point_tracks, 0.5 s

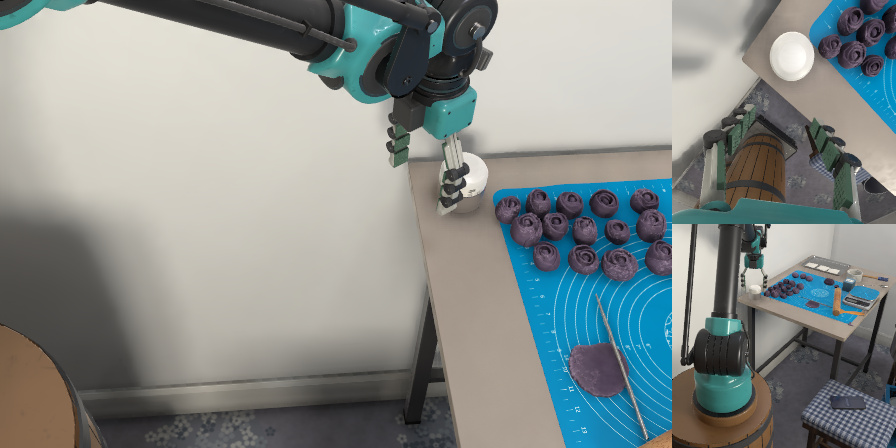R 106 -56 1054, -2 62 78, 57 65 -50, 82. Camera 879, 2 -62 -78
0: (432.4, 105.7, 0.960)
1: (396.3, 151.9, 1.080)
2: (448.0, 203.8, 1.028)

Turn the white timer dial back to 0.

0: (446.6, 109.2, 0.993)
1: (410.2, 153.7, 1.113)
2: (460.9, 204.0, 1.061)
